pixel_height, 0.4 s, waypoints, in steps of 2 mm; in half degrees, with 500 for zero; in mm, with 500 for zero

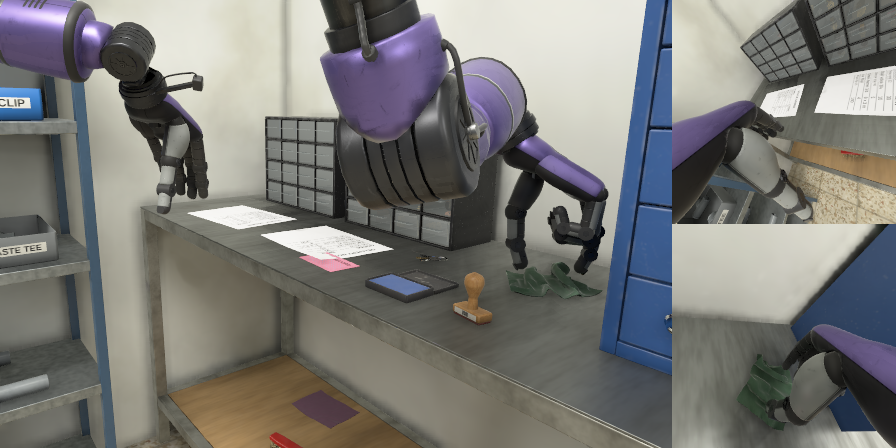R 411 271 933, -2 100 0, 99 2 -14, 53, tips 26 27 217, 27 136 219, 10 76 130, -18 70 116, -37 68 104. L -347 199 1160, 0 100 0, -11 0 -99, 168, tips 26 19 216, 37 -182 218, 7 -183 219, -22 -184 213, -49 -181 180. Camera 1207, 0 22 98, 100 -1 0

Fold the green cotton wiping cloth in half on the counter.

R551260466500500500505t500496500i500504500m501500500r500500499l500500500 L182195504
